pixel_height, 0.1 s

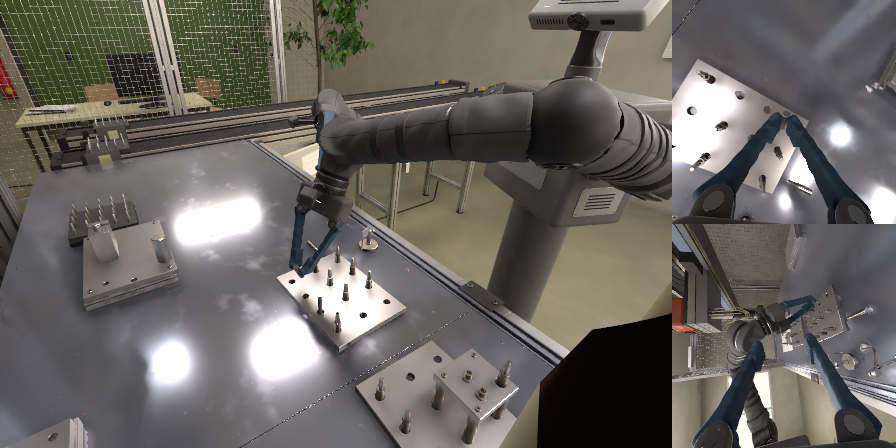R -27 269 782, -1 22 -98, -17 96 22, 63. L -69 418 541, -34 91 -23, -82 -16 56, 9. Camera 484, 0 51 86, 100 0 0

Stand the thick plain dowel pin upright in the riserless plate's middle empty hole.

R324152215500500500500 L303269064481516502491
